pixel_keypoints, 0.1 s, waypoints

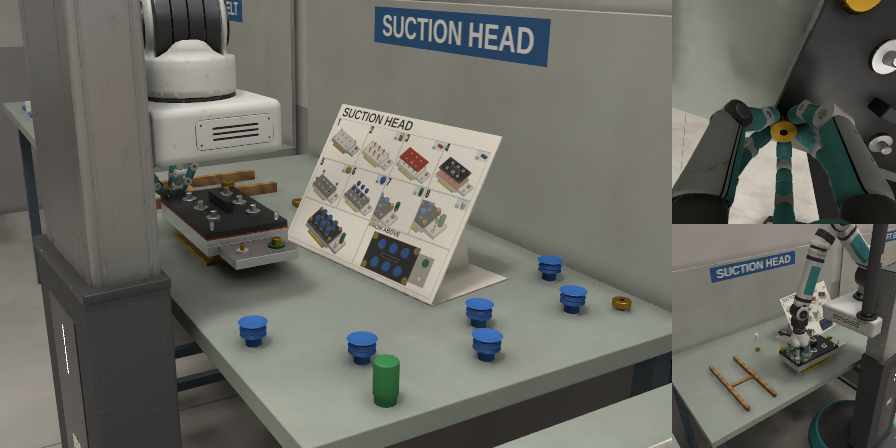R -344 -79 1598, 0 95 31, -1 31 -95, 27, tips 0 -21 147, 20 -7 148, 13 17 147, -13 18 147, -21 -7 147. Base. Camera 526, 0 -95 -31

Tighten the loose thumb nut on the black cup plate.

R331356500340439494329444507t500507496i489504494m493491495r507489495l509502495 B501499500
